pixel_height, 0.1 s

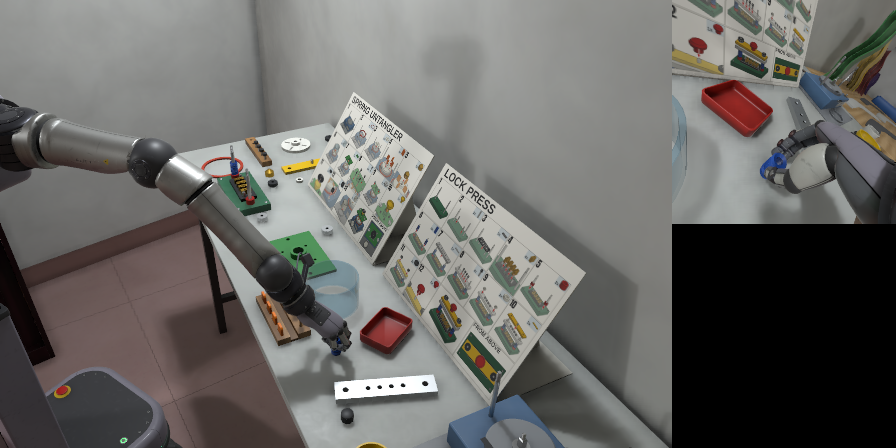R -15 851 832, 15 96 21, 81 0 -59, 14, tips 13 25 104, 20 51 105, 5 53 105, -8 34 52. Base. Camera 887, -1 57 82, 100 2 0

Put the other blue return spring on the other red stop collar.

R335328066500500500486t501508498i499496498m500496499r500500499 B500500500
